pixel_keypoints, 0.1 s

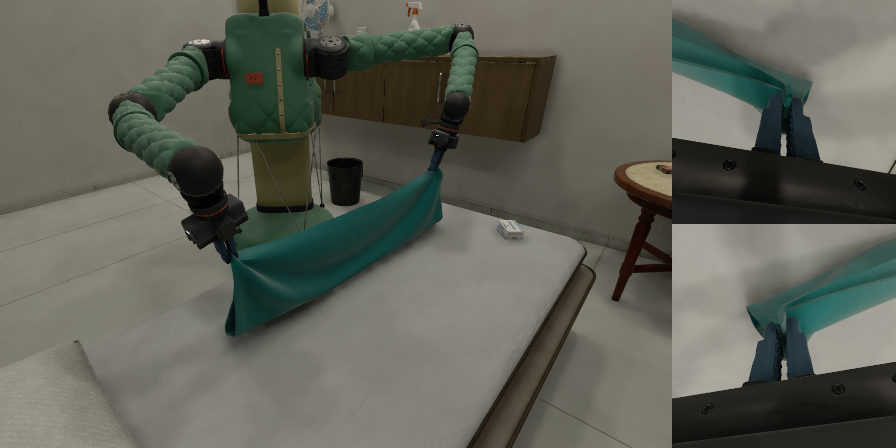R -222 64 774, 8 74 67, 70 -52 50, 7. L 337 -195 1278, -25 90 36, 68 -10 72, 7. Camera 614, -2 -90 -44

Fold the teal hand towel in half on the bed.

R381472474394544479401536475 L615356485603408483600408489
